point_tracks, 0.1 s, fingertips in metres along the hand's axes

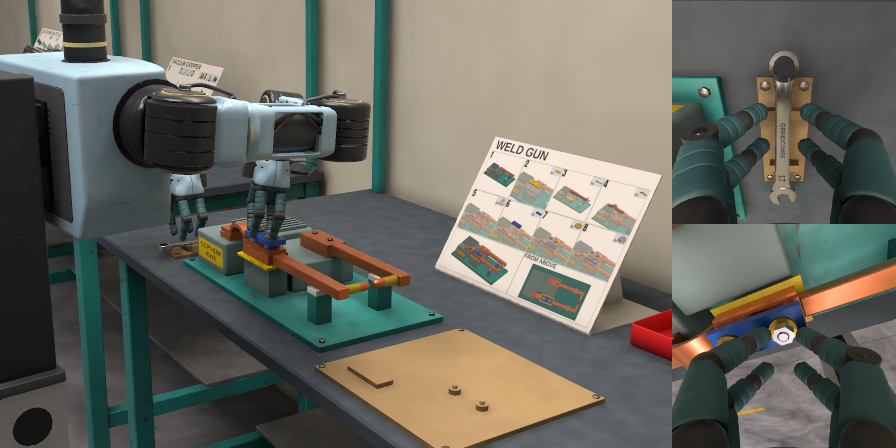R -136 7 1729, -17 96 23, 23 27 -94, 20, tips 19 -18 131, 19 18 131, -19 17 131, -19 -18 131. L -324 14 2028, -1 96 27, -54 -23 81, 27, tips 19 22 131, 19 -22 131, -19 -22 131, -19 22 131. Base. Camera 611, 1 -96 -27
0: (271.7, 163.5, 1.701)
1: (259.8, 223.9, 1.747)
2: (263.1, 229.8, 1.710)
3 thumb: (0.019, -0.018, 0.131)
4 index: (0.019, 0.018, 0.131)
5 middle: (-0.019, 0.017, 0.131)
6 ring: (-0.019, -0.018, 0.131)
10: (183.3, 175.1, 1.995)
11: (180.9, 226.7, 2.047)
12: (189.8, 231.9, 2.009)
13 thumb: (0.019, 0.022, 0.131)
14 index: (0.019, -0.022, 0.131)
15 middle: (-0.019, -0.022, 0.131)
16 ring: (-0.019, 0.022, 0.131)
base: (0.000, 0.000, 0.000)

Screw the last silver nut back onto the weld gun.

0: (271.0, 163.1, 1.703)
1: (256.1, 226.2, 1.731)
2: (272.5, 230.1, 1.707)
5 middle: (-0.019, 0.019, 0.131)
10: (183.3, 175.0, 1.995)
11: (180.9, 226.7, 2.047)
12: (189.9, 231.9, 2.008)
16 ring: (-0.019, 0.022, 0.132)
